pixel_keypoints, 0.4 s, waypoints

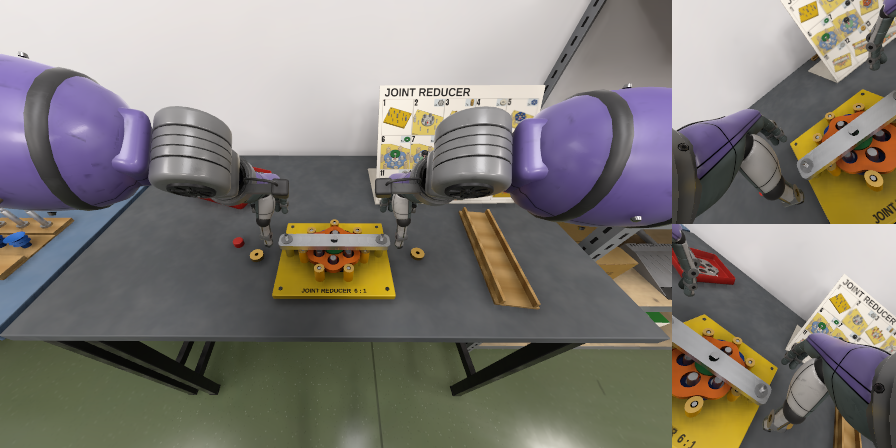R 111 -2 433, 0 71 71, -6 -71 70, 80, tips 15 0 124, 24 95 125, 6 96 125, -10 40 66. L -119 -2 433, 0 71 71, -7 70 -71, 76, tips 15 -3 124, 23 -92 126, 6 -96 125, -10 -40 66. Base. Head 0 45. Camera 417, 0 -71 -71

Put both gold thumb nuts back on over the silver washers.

R601437559592532577572493524t500512500i500489500m500487500r500500500 L398437557405532568426492528t500491500i500503499m499507500r500500499 B500500500 E501500
